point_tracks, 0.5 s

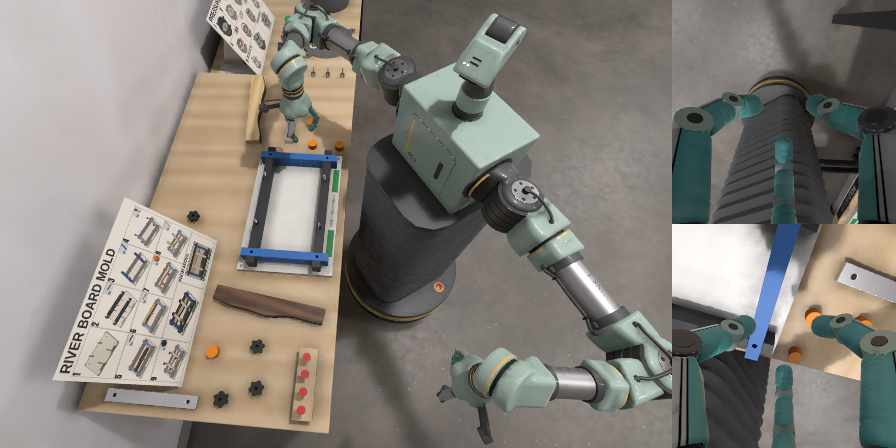R -116 -297 1072, 1 44 90, 28 -87 42, 56, tips 0 -36 146, 31 18 147, -31 18 146. L 270 349 754, 1 43 90, -87 45 -21, 45, tips 0 31 147, 26 -15 146, -26 -15 146. Base. Camera 1002, -1 -43 -90
0: (293.5, 99.8, 0.964)
1: (294.2, 138.0, 1.056)
2: (302.0, 120.0, 1.088)
3: (0.000, -0.036, 0.146)
4: (0.031, 0.018, 0.147)
5: (-0.031, 0.018, 0.146)
10: (476.9, 379.5, 0.646)
11: (445.2, 388.5, 0.748)
12: (468.4, 372.6, 0.761)
13: (0.000, 0.031, 0.147)
14: (0.026, -0.015, 0.146)
15: (-0.026, -0.015, 0.146)
base: (0.000, 0.000, 0.000)

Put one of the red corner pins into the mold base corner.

0: (293.2, 100.3, 0.964)
1: (294.0, 138.4, 1.056)
2: (301.7, 120.4, 1.087)
4: (0.031, 0.018, 0.146)
10: (476.3, 380.5, 0.646)
11: (444.7, 389.2, 0.748)
12: (468.0, 373.3, 0.761)
base: (0.024, 0.018, -0.236)
